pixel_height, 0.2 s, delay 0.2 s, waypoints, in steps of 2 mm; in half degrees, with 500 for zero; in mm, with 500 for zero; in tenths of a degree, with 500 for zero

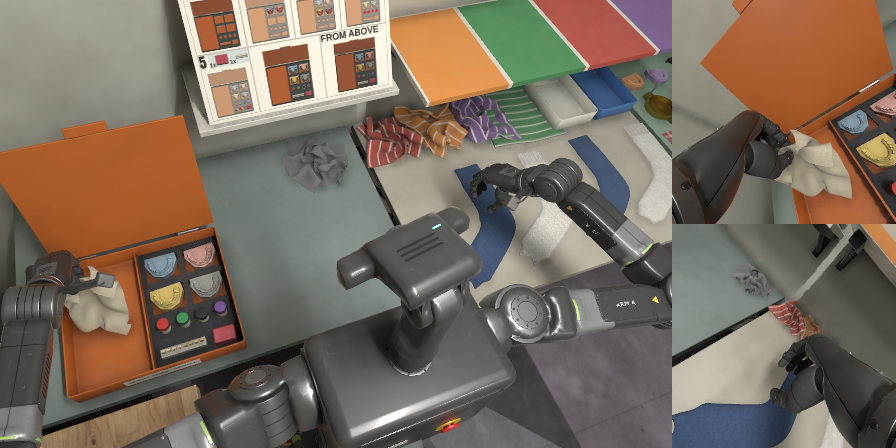R 426 939 643, -1 100 0, -57 -1 82, 35, tips 15 22 124, 21 72 125, 4 72 125, -13 72 122, -28 74 109. L -451 904 383, -5 99 10, 40 11 -91, 0, tips 18 -42 122, 22 -57 126, 4 -53 124, -13 -50 121, -27 -51 109. Base. Camera 1901, 6 86 51, 100 -7 0

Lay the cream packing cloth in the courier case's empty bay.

R483199481500500500500t500500500i500500500m500500500r500500500l500500500 L081276487497498499500t499489495i499510496m501502499r500500500l500500500 B499500500
